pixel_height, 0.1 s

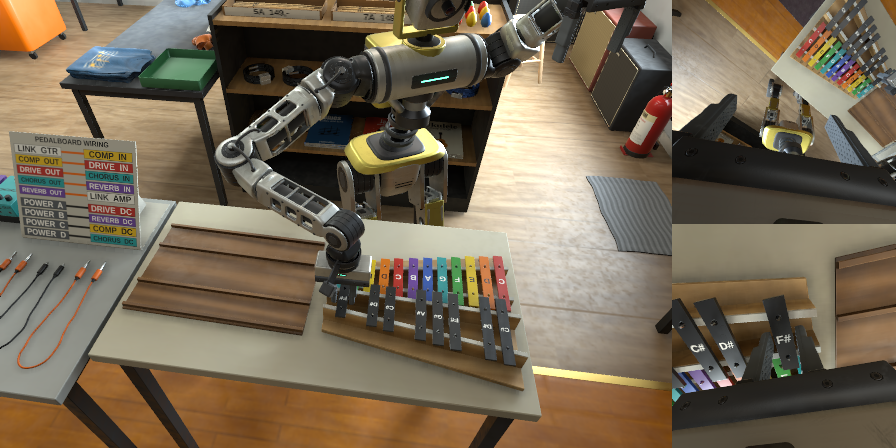R 13 781 564, 0 100 0, -99 0 14, 28. L 437 315 750, 0 100 0, -94 0 -34, 110. Base. Camera 852, 0 70 71, 100 0 0

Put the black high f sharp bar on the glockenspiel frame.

R342292084 L587048537 B500500500
